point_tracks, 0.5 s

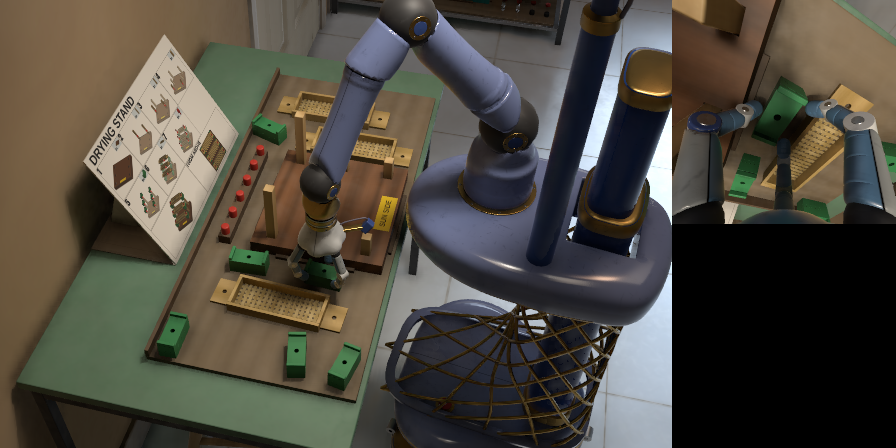R -26 95 1767, 1 67 74, -31 70 -64, 56, tips 0 -36 147, 31 18 146, -31 18 147. Base. Camera 1420, 0 -68 -74
0: (320.7, 230.3, 1.678)
1: (327.8, 256.5, 1.791)
2: (315.5, 284.7, 1.743)
3: (0.000, -0.036, 0.147)
4: (0.031, 0.018, 0.146)
5: (-0.031, 0.018, 0.147)
base: (0.000, 0.000, 0.000)

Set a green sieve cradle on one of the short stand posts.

0: (320.7, 235.2, 1.689)
1: (326.2, 264.6, 1.796)
2: (317.1, 285.3, 1.760)
3: (0.000, -0.028, 0.146)
4: (0.025, 0.014, 0.146)
5: (-0.024, 0.014, 0.146)
